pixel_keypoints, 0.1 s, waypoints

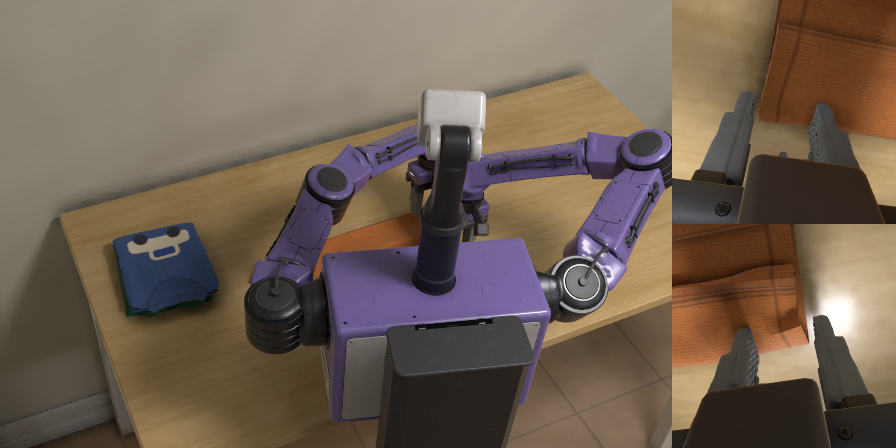R 251 47 1997, -5 72 69, 90 -27 34, 43. L 196 -39 2081, -5 72 69, -90 27 -34, 43. Base. Camera 1466, 3 -71 -70

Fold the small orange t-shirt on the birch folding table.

R625476504604544504630532504 L593416503575484504600472504 B500500499
